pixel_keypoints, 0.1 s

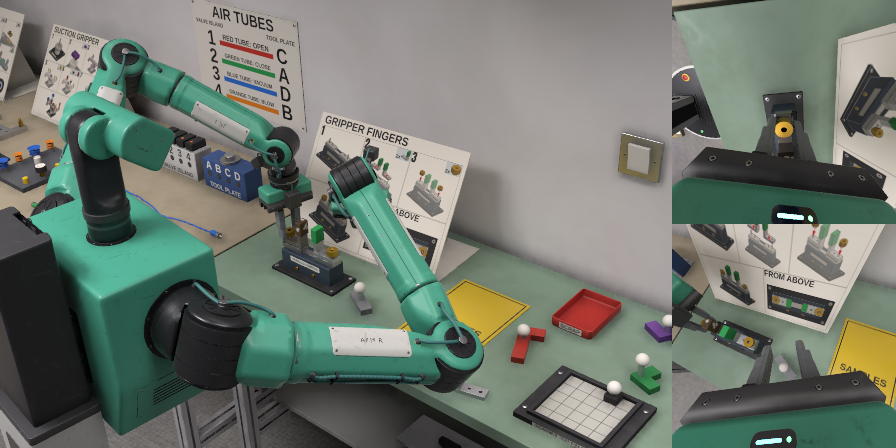R 65 -3 1881, 17 37 91, 98 5 -20, 34. L -105 15 2075, 6 86 50, 85 -31 42, 24. Base. Camera 1128, -6 -87 -50

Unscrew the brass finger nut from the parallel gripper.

R522462500 L448438500460500506445517495 B500500500
